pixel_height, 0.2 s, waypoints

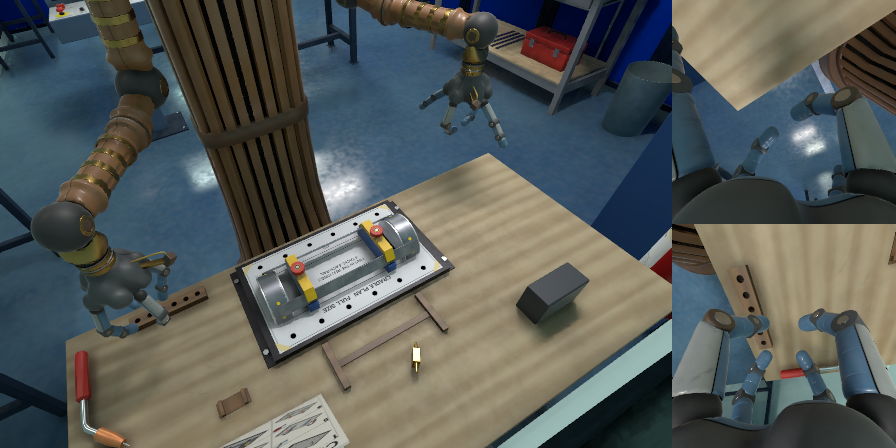R -459 692 381, 1 100 1, -48 1 -88, 63, tips 0 -42 179, 42 0 179, 0 41 178, -41 0 179. L 334 661 949, 0 100 0, -76 0 -65, 31, tips 0 26 162, 146 0 157, 0 -25 163, -145 0 158. Base. Camera 813, -5 75 66, 100 6 0

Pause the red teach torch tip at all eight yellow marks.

R122328114499492502499t500500500i500500500m500500500r500500500 L458128152500500500501t500500500i500500500m500500499r500500500 B500500500
